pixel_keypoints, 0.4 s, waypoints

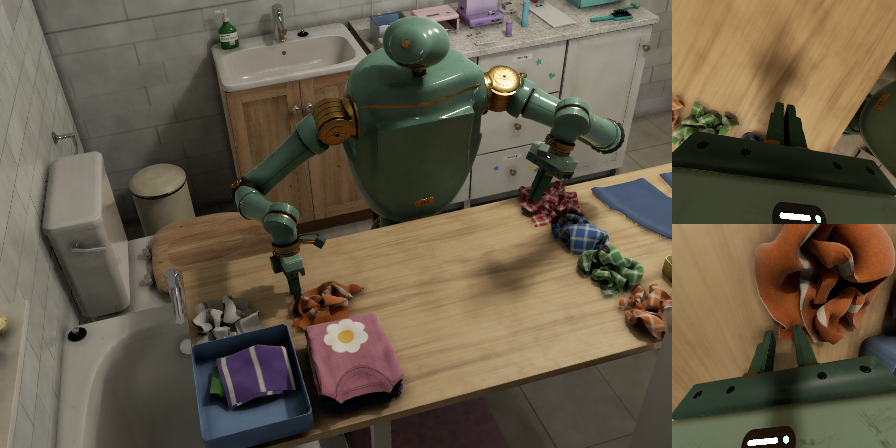R -103 176 1777, 14 89 43, 31 37 -87, 26. L 493 -71 1711, -27 85 45, -56 -52 65, 4. Base. Camera 1243, -7 -78 -62

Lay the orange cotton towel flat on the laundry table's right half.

R451542499458597497461608501 L717390500693451501702460499 B500500500
